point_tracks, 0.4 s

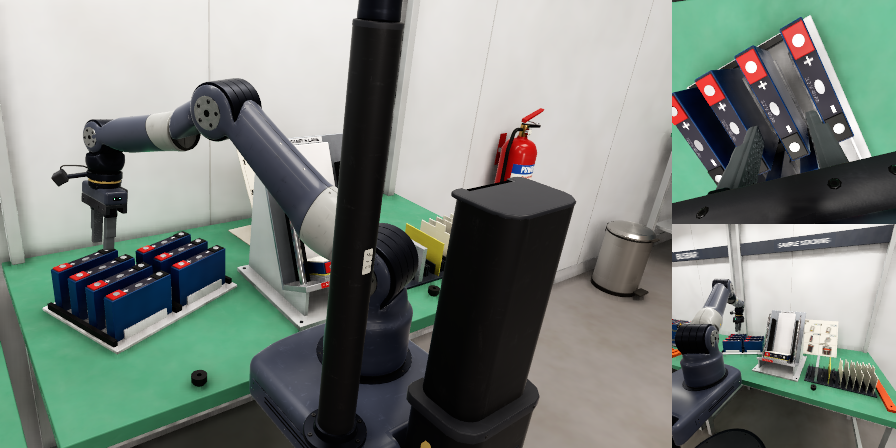R -500 35 1183, -14 95 27, -73 -28 62, 44. Base. Camera 704, 8 -91 -40
0: (103.5, 184.9, 1.150)
1: (108.9, 243.7, 1.163)
2: (95.1, 234.8, 1.202)
base: (0.000, 0.000, 0.000)

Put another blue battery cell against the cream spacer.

0: (77.5, 188.9, 1.148)
1: (92.1, 245.3, 1.180)
2: (73.8, 236.7, 1.210)
